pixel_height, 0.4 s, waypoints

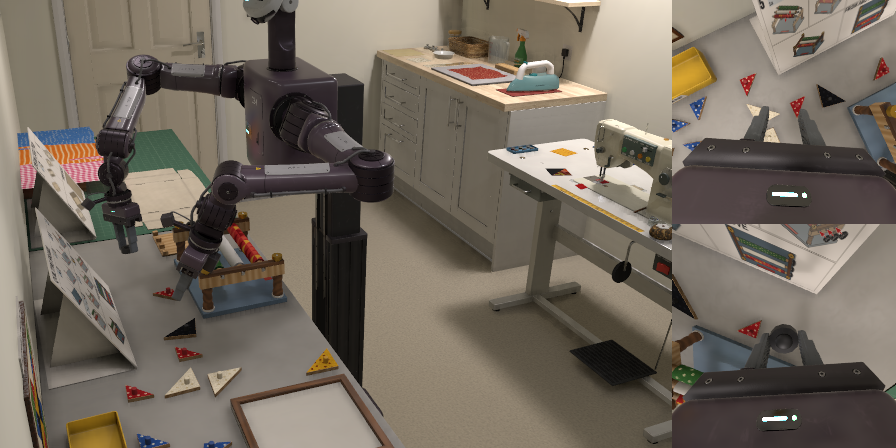R -548 869 1779, 11 99 -10, -76 15 63, 39. L -324 785 1402, -42 91 6, 14 0 99, 42. Base. Camera 997, 1 41 91, 100 -1 0

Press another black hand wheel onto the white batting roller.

R146218186476510472490 L181287212500500500500 B500500500
